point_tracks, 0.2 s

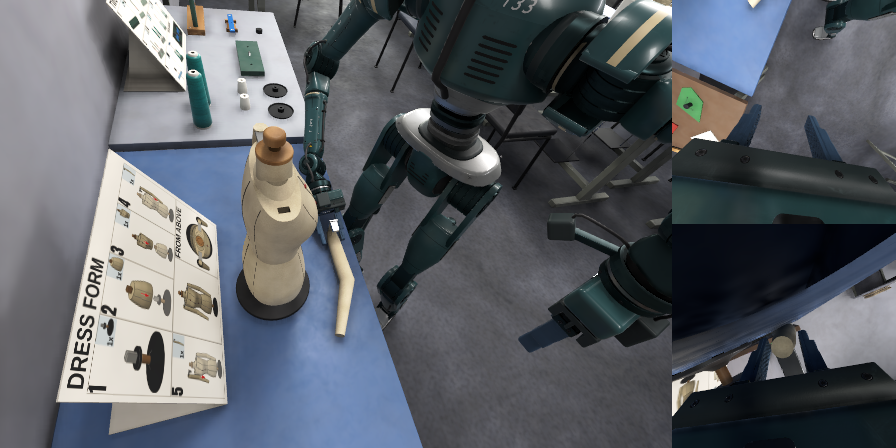R -8 37 839, 27 94 -22, 96 -25 11, 40. L 275 136 416, -16 60 78, 86 -31 41, 62. Base. Camera 704, 16 -60 -78
0: (319.9, 195.1, 0.866)
1: (320.8, 240.1, 0.836)
2: (342.8, 234.2, 0.842)
10: (628.3, 286.8, 0.322)
11: (565.2, 314.6, 0.433)
12: (527.8, 342.3, 0.399)
base: (0.000, 0.000, 0.000)

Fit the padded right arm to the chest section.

0: (320.9, 190.3, 0.849)
1: (323.4, 235.9, 0.823)
2: (342.1, 231.1, 0.829)
